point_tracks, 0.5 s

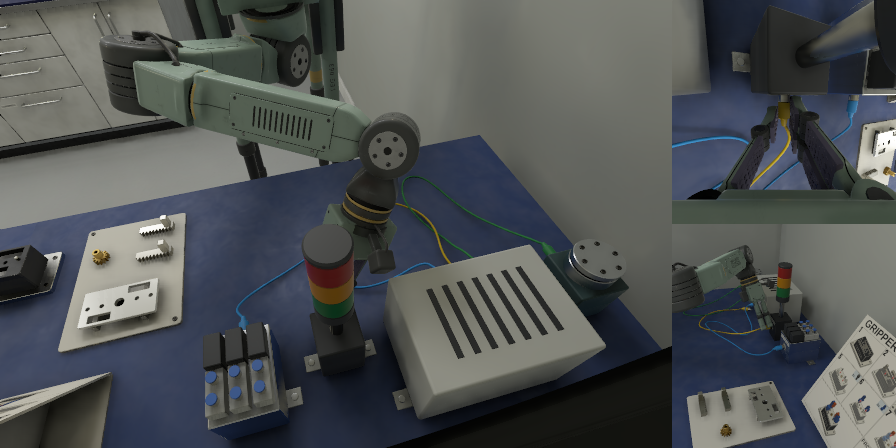R -6 112 524, -29 84 46, -89 -7 -44, 14. Base. Camera 1394, -4 -63 -77
0: (356.0, 231.2, 0.468)
1: (340.6, 296.5, 0.531)
2: (320.6, 297.1, 0.516)
base: (0.000, 0.000, 0.000)

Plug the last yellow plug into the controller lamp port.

0: (356.6, 230.7, 0.468)
1: (344.6, 295.5, 0.535)
2: (316.8, 296.4, 0.514)
